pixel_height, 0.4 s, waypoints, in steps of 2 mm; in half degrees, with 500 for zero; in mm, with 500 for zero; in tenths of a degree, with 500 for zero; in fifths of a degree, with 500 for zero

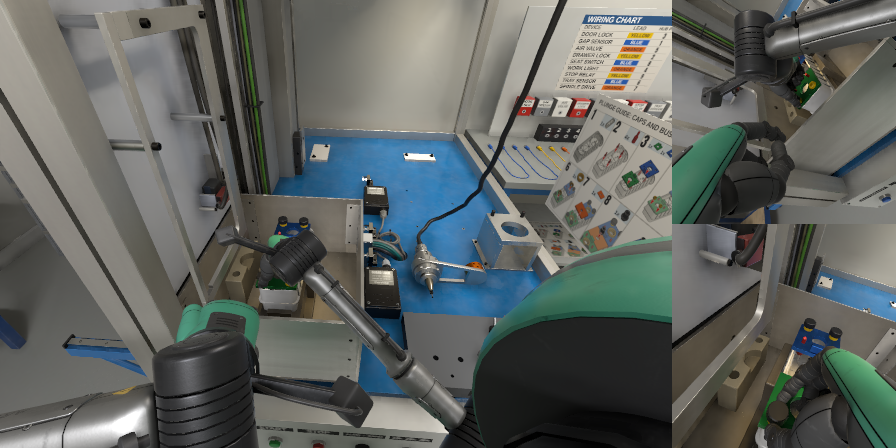R -136 459 441, -41 91 9, 5 -8 100, 12, tips 15 28 124, 16 65 126, 7 44 74, -10 40 66, -22 39 60. L -128 365 199, -35 93 7, 4 9 -100, 0, tips 33 -78 95, 29 -110 121, 5 -40 64, -10 -37 59, -22 -38 54. Base. Head -36 36. Camera 1437, 1 60 80, 100 -2 0

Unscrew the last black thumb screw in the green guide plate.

R263273489501469490488t500511497i501488497m500499498r500500498l500500498 L224365536500500500500t500500500i501501500m500500500r500500501l500500500 B500500500
